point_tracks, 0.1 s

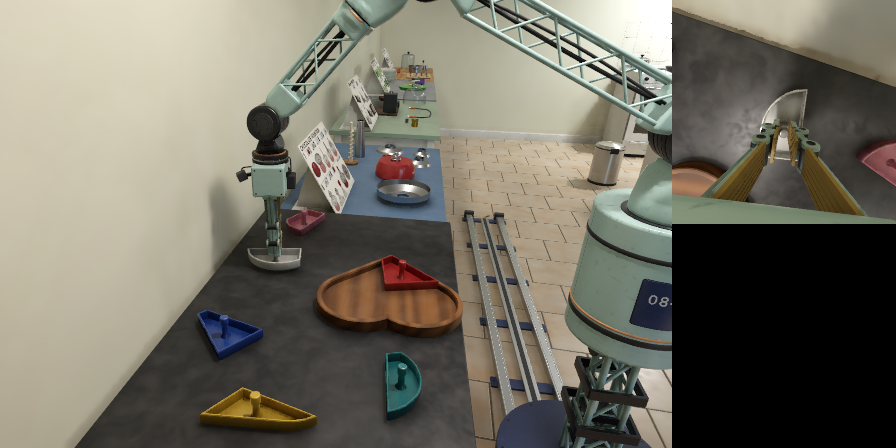R -165 59 1272, -1 91 42, 1 -42 91, 16. Base. Camera 646, 1 -91 -42
0: (271.8, 203.8, 1.222)
1: (273.0, 248.2, 1.255)
2: (274.7, 242.0, 1.288)
base: (0.000, 0.000, 0.000)

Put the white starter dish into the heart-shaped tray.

0: (272.3, 198.8, 1.216)
1: (274.0, 242.2, 1.257)
2: (274.9, 238.8, 1.275)
